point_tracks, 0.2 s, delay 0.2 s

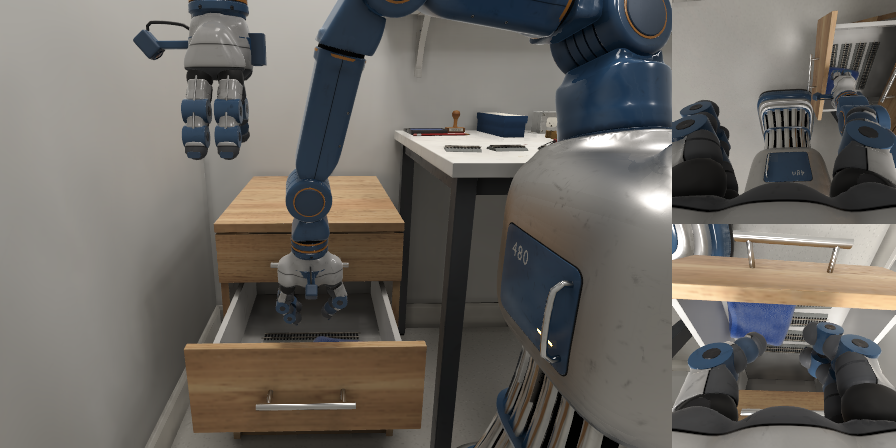R -43 147 754, -1 89 46, -100 1 -2, 33, tips 0 -28 116, 15 27 117, -15 27 117. L -120 -102 478, 0 96 29, -3 -29 96, 115, tips 0 72 116, 15 -71 117, -15 -71 117. Camera 563, 0 -96 -29
0: (308.8, 247.7, 0.699)
1: (325.5, 306.8, 0.755)
2: (295.3, 307.1, 0.754)
3: (0.000, -0.028, 0.116)
4: (0.015, 0.027, 0.117)
5: (-0.015, 0.027, 0.117)
10: (218.2, 12.2, 0.443)
11: (238.2, 126.4, 0.542)
12: (211.6, 137.4, 0.413)
13: (0.000, 0.072, 0.116)
14: (0.015, -0.071, 0.117)
15: (-0.015, -0.071, 0.117)

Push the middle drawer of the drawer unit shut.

0: (301.1, 302.2, 0.617)
1: (319.7, 351.0, 0.694)
2: (289.3, 351.5, 0.693)
3: (0.000, -0.025, 0.115)
4: (0.015, 0.024, 0.117)
5: (-0.015, 0.025, 0.116)
10: (218.5, 11.9, 0.443)
11: (238.4, 126.1, 0.542)
12: (211.9, 137.1, 0.414)
